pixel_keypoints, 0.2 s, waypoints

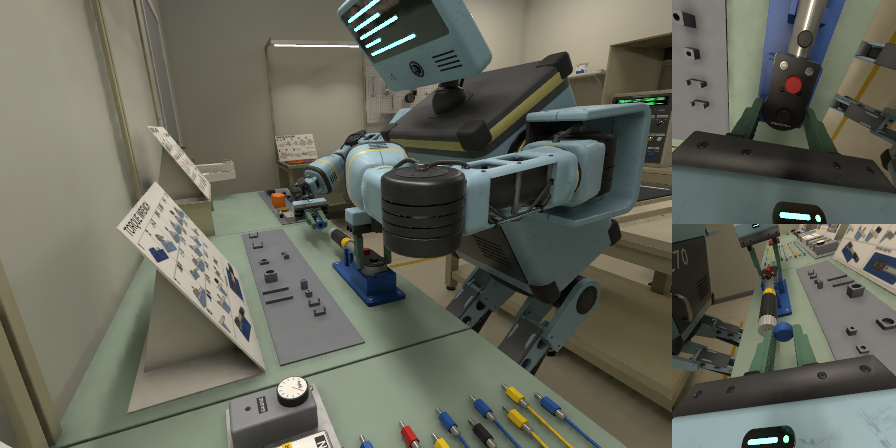R -51 -1 1043, 34 51 -79, -94 15 -30, 25. L 85 80 759, 5 96 28, 94 -14 31, 56. Base. Camera 368, -6 -96 -28

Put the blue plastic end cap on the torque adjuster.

R478477511491501505485502512 L535474500550549498523556502 B500500500
